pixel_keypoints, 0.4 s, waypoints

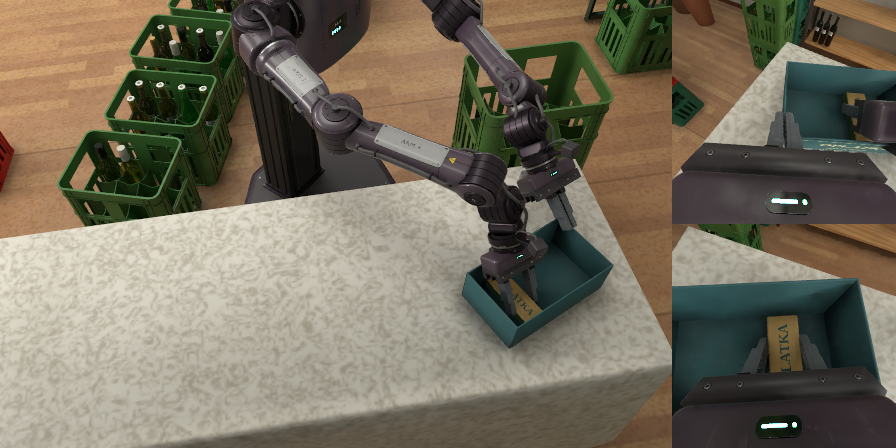R 358 150 1182, 29 90 34, -85 40 -35, 45. L 460 -2 1213, 44 89 11, -85 45 -28, 2. Camera 1083, -5 -59 -81

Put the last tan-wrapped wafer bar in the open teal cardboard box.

R671533502697602504667628500 L705416500724502500734492501
